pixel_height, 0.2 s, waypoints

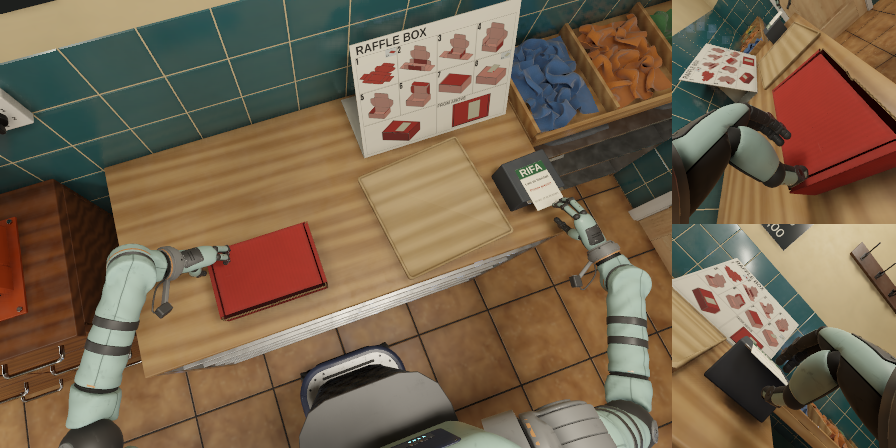R 536 929 318, -28 70 66, -27 -72 64, 30, tips 13 18 104, 18 61 105, 3 61 105. L -260 877 177, 0 100 0, -83 0 -55, 38, tips 13 -14 104, 17 -65 105, 4 -65 105. Base. Camera 1010, 0 95 30, 100 -1 0

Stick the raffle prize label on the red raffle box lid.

R557212081500500500501t501500500 L213265132500500500501t500500500i500500500m500500500 B500500500
